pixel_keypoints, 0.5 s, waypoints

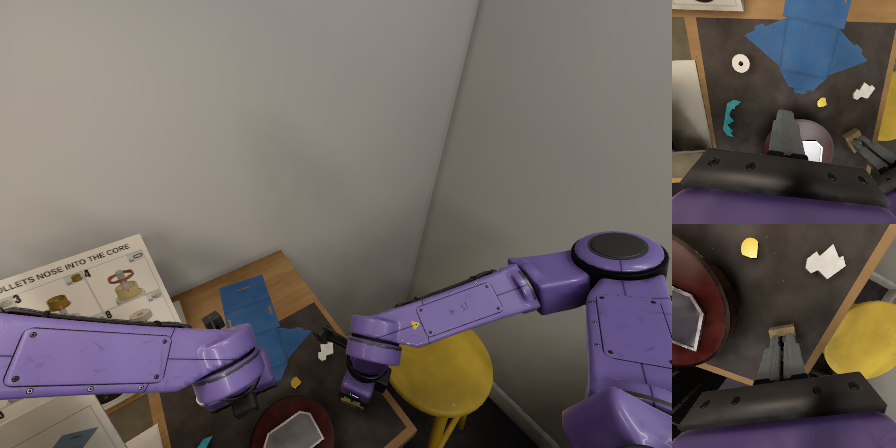R 35 323 592, -11 73 67, 36 -60 71, 8. L -149 288 522, -9 61 78, 91 -26 31, 0. Base. Camera 662, 0 -77 -64

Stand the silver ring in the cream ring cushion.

R528708503514763493520731511 L401725500 B500500500
